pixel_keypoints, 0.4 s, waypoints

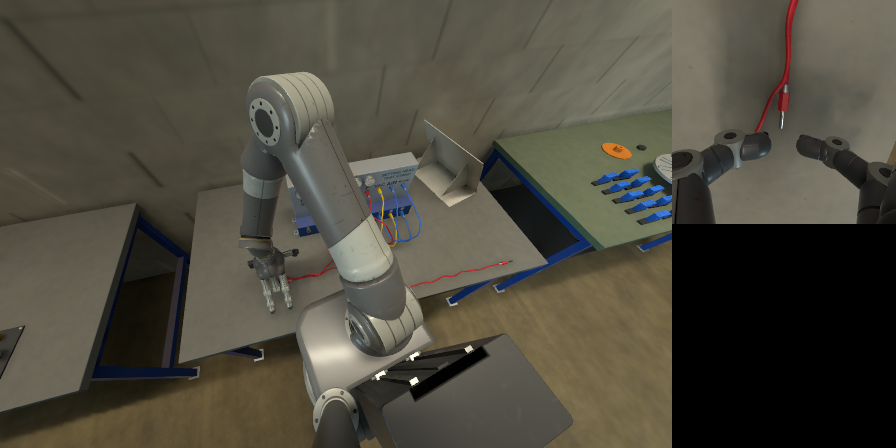R -222 201 857, 1 59 81, 26 78 -57, 23, tips 0 -24 158, 30 125 157, 0 22 160, -30 122 159. Base. Head -24 56. Camera 1697, 0 -55 -83

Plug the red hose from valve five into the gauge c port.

R436560527443574520443585529t500508497i500498502m500488495r500500500 B500500500
